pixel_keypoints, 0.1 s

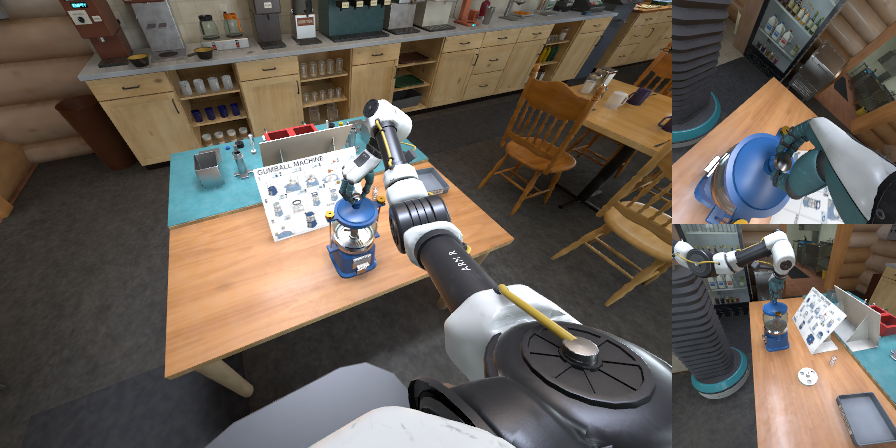R 63 -81 763, 0 67 75, -90 33 -29, 23, tips 16 28 124, 24 65 125, 6 66 125, -10 42 56, -22 42 51. Base. Head -25 48. Camera 838, 0 -67 -75

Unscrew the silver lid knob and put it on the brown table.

R523407498523455495516460501t499518494i499494498m501491497r500500500l501499501 B500500500 E501500
